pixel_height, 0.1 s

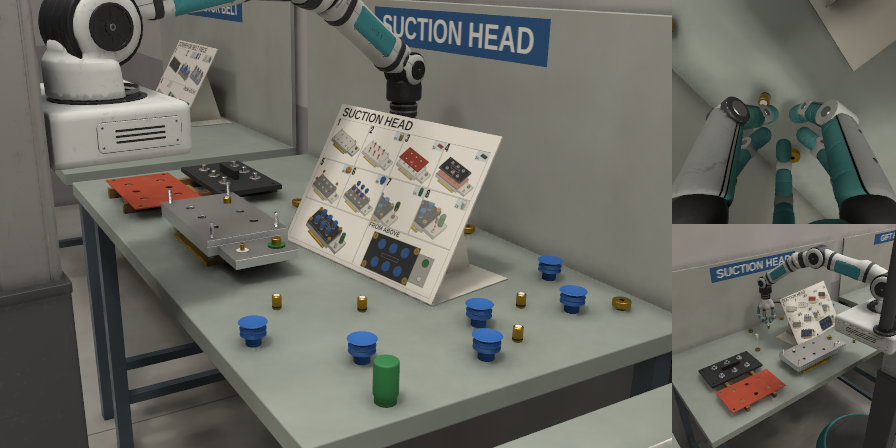R 144 448 1650, 0 100 0, -53 0 85, 30, tips 0 -23 146, 22 -7 147, 13 18 147, -14 18 146, -21 -7 146. Base. Camera 526, 0 31 95, 100 0 0

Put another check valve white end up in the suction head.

R413185075500500499501t500500500i500500500m500500500r500500500l500500500 B500500500
